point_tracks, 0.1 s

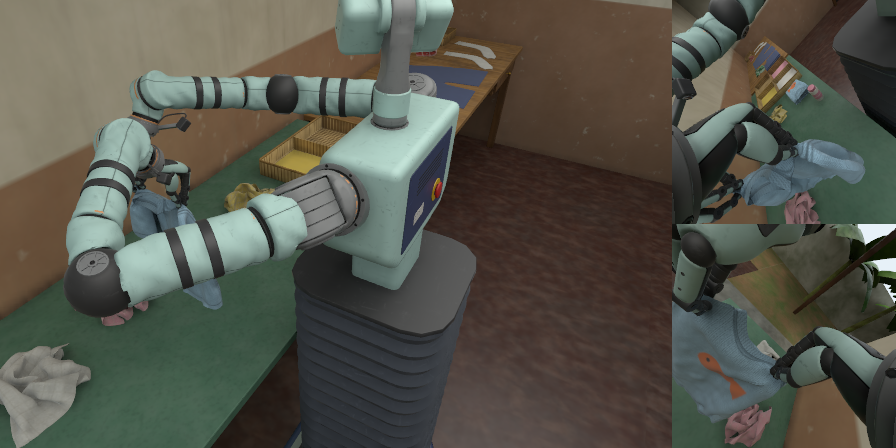R -425 -81 1047, -2 80 60, -51 51 -69, 0, tips 10 36 103, 17 34 102, 4 46 108. L -320 -47 1001, -2 80 60, -39 54 -74, 0, tips 13 -32 105, 18 -40 105, 5 -41 104. Base. Camera 1016, 2 -80 -60
0: (125.2, 135.0, 0.975)
1: (142.3, 183.3, 1.054)
2: (134.9, 187.5, 1.041)
3: (0.010, 0.036, 0.103)
4: (0.017, 0.034, 0.102)
5: (0.004, 0.046, 0.108)
10: (169.8, 148.5, 0.929)
11: (177.3, 202.8, 0.994)
12: (183.4, 197.9, 1.009)
13: (0.013, -0.032, 0.105)
14: (0.018, -0.040, 0.105)
15: (0.005, -0.041, 0.104)
base: (0.000, 0.000, 0.000)

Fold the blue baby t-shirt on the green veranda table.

0: (125.9, 137.6, 0.978)
1: (142.8, 185.5, 1.057)
2: (135.5, 189.8, 1.044)
3: (0.016, 0.061, 0.090)
4: (0.015, 0.022, 0.095)
5: (0.004, 0.030, 0.099)
10: (169.9, 151.7, 0.935)
11: (177.4, 205.6, 0.999)
12: (183.4, 200.6, 1.014)
13: (0.017, -0.062, 0.089)
14: (0.014, -0.020, 0.094)
15: (0.004, -0.036, 0.100)
